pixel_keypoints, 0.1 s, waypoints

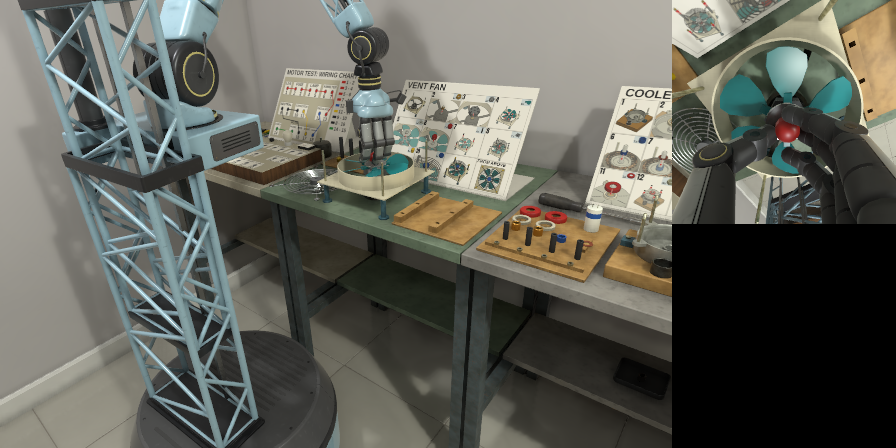R 98 -192 1248, 7 89 45, 30 41 -86, 23, tips 0 -20 174, 30 6 173, 0 26 179, -30 8 174. Camera 1322, -8 -89 -45

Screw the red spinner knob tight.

R535329501539391495535396507t500521490i500503501m500479493r500500499
